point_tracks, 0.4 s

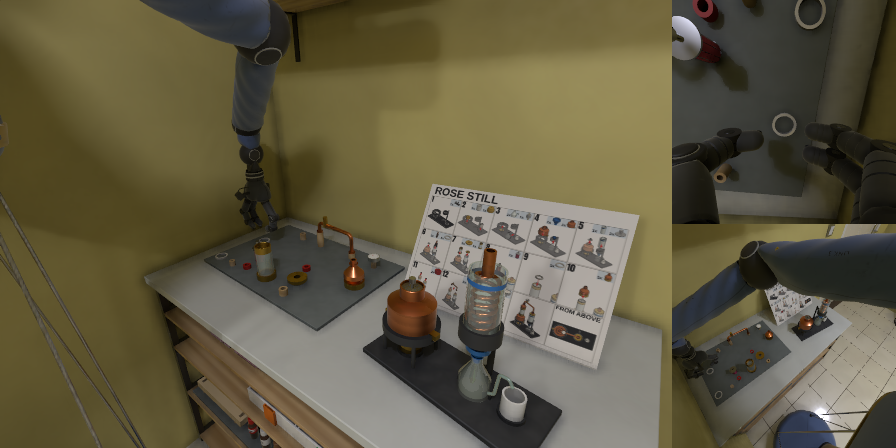R -258 16 1234, 6 92 38, -75 -21 62, 46, tips 0 -35 159, 15 33 160, -15 33 160. Base. Camera 535, -5 -92 -38
0: (256.8, 194.9, 1.188)
1: (267.5, 229.6, 1.214)
2: (255.8, 225.4, 1.255)
3: (0.000, -0.035, 0.159)
4: (0.015, 0.033, 0.160)
5: (-0.015, 0.033, 0.160)
base: (0.000, 0.000, 0.000)

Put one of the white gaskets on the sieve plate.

0: (257.5, 200.2, 1.196)
1: (268.1, 234.4, 1.222)
2: (257.2, 230.5, 1.261)
3: (0.000, -0.033, 0.158)
4: (0.015, 0.031, 0.159)
5: (-0.015, 0.031, 0.159)
